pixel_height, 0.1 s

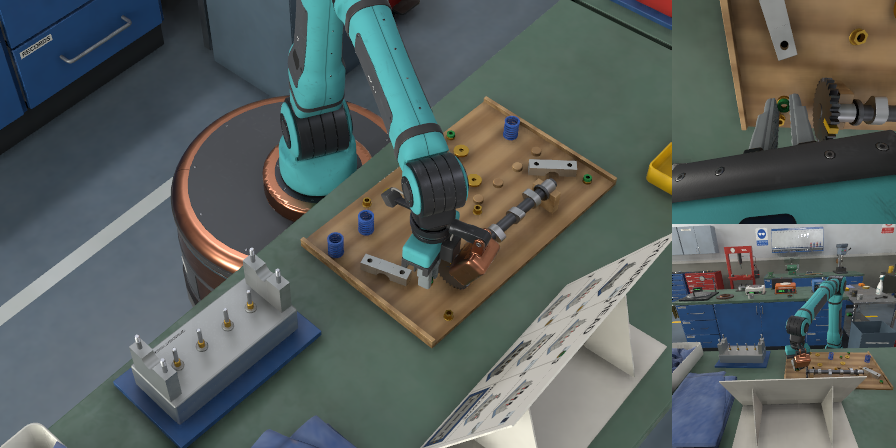R 117 1465 1116, -1 100 0, 50 0 86, 14. Camera 1533, -2 77 64, 100 2 0

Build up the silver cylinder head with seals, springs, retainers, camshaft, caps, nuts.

R423262108500499500486
